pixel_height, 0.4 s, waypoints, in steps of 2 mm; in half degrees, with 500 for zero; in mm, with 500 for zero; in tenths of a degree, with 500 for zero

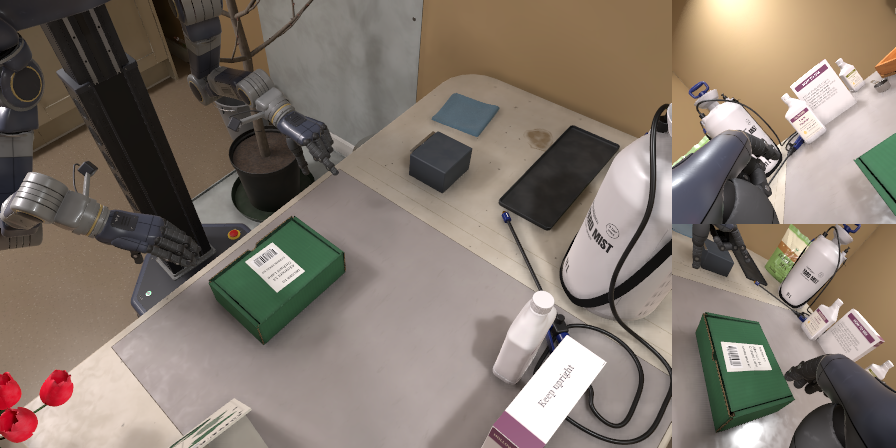R -370 766 584, 17 98 0, 98 -17 1, 96, tips 15 -12 123, 21 106 124, 4 106 125, -12 106 122, -28 104 102. L -84 792 822, 38 85 -37, -61 53 59, 72, tips 15 12 123, 15 -105 124, 6 -43 74, -10 -41 66, -21 -39 60. Base. Camera 1719, -5 76 64, 100 6 0

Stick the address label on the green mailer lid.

done
